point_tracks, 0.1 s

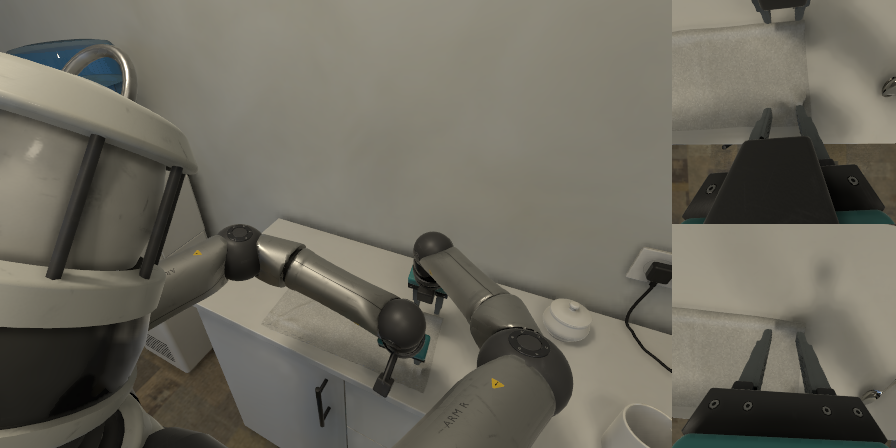R 210 189 788, 16 62 77, 90 23 -37, 35. L 139 261 682, 20 52 83, 91 22 -36, 35. Camera 676, -4 -81 -58
0: (429.0, 279.4, 0.696)
1: (414.4, 301.2, 0.798)
2: (438.3, 308.7, 0.778)
10: (402.8, 340.1, 0.582)
11: (418.7, 359.1, 0.672)
12: (391.5, 349.2, 0.692)

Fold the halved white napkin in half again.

0: (428.9, 280.0, 0.697)
1: (414.5, 301.2, 0.801)
2: (438.3, 308.7, 0.780)
10: (407.1, 345.5, 0.578)
11: (423.3, 362.0, 0.670)
12: (396.0, 351.7, 0.690)
